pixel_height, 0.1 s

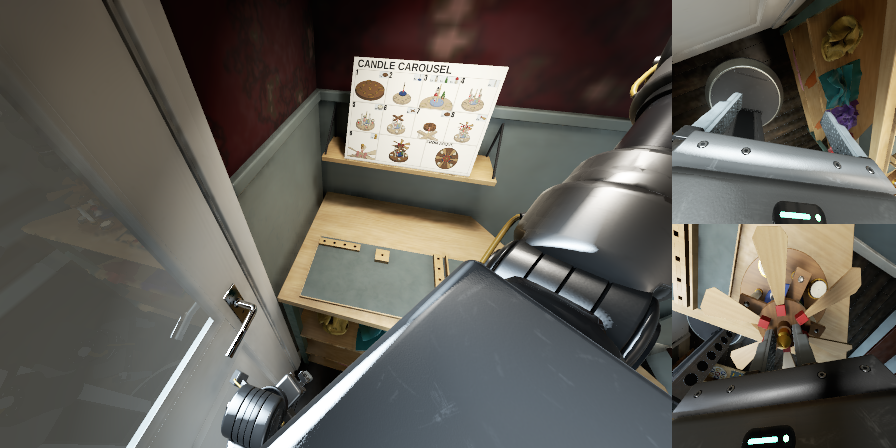R 583 552 324, 0 100 0, 92 0 38, 24. L -111 689 91, 9 97 24, 72 -23 66, 110. Base. Head -38 47. Camera 749, 0 73 69, 100 0 0

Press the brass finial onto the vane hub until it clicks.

R561277201500500500508 L288397060 B500500500
